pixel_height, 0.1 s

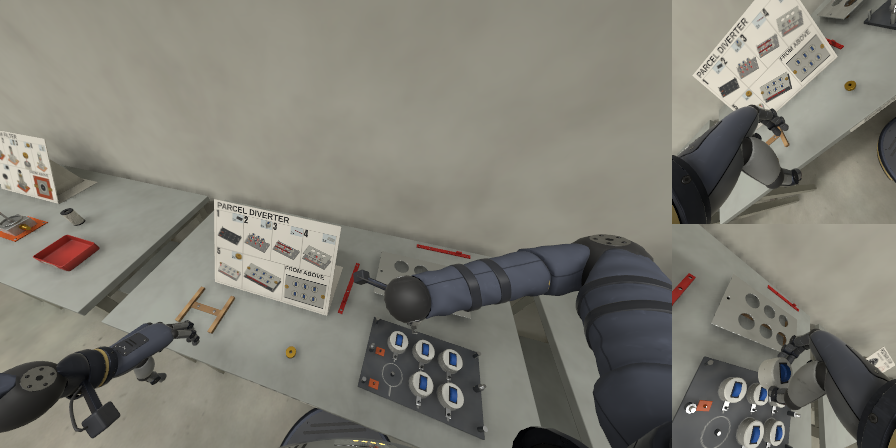R 194 542 233, 15 98 -15, 58 3 81, 42, tips 16 17 124, 24 75 125, 6 75 125, -10 43 56, -22 41 51. L -348 554 135, 0 100 0, -40 0 -92, 63, tips 15 -8 124, 24 -86 125, 6 -85 125, -10 -40 66, -22 -39 59. Base. Camera 719, 0 71 70, 100 0 0

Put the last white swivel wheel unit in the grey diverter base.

R408330150496515490485t502525494i498487497m500488497r500499500l500500500 L176356165500500500501t500500500i500500500m500500500l500500500 B500500500
